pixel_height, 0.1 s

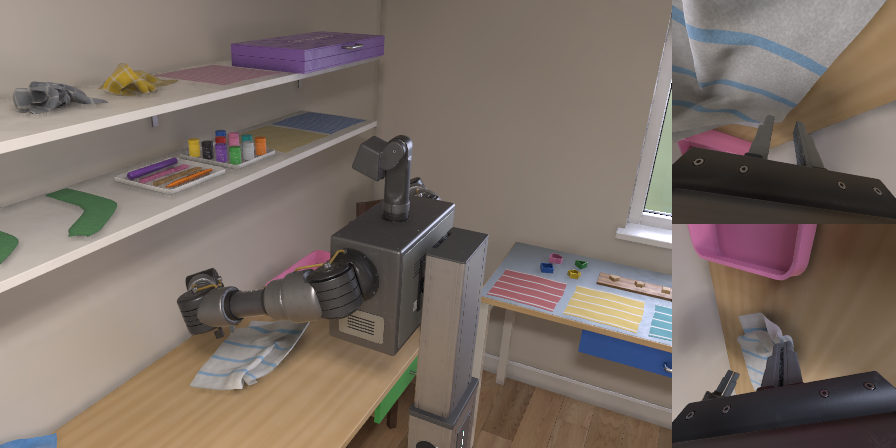R -32 1021 1820, -53 85 4, 85 53 -7, 2. L -334 1064 1684, 5 85 53, -100 0 9, 28. Base. Camera 1152, 1 38 92, 100 -2 0

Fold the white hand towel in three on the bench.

R321296131500500500498 L226327088500501500500 B502500495
